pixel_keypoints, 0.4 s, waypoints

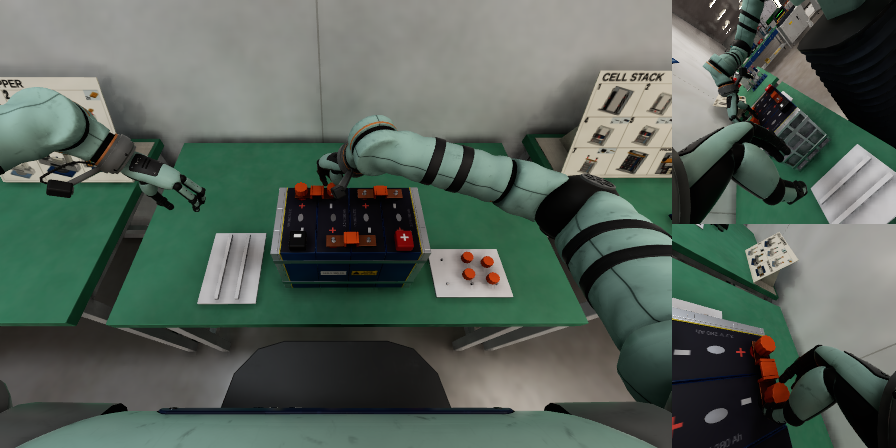R -10 -80 609, 0 54 84, -64 -64 41, 19, tips 12 17 105, 12 61 105, 5 36 62. L -294 -36 524, 0 54 84, -100 1 -1, 38, tips 13 -14 104, 18 -65 105, 3 -65 105. Base. Head 0 54. Camera 704, 0 -54 -84

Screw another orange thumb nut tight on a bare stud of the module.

R496382502501450504492438499t501501500i500499500m500500500 L312400500332471500365470500t500500500i500500500m500500500 B500500500
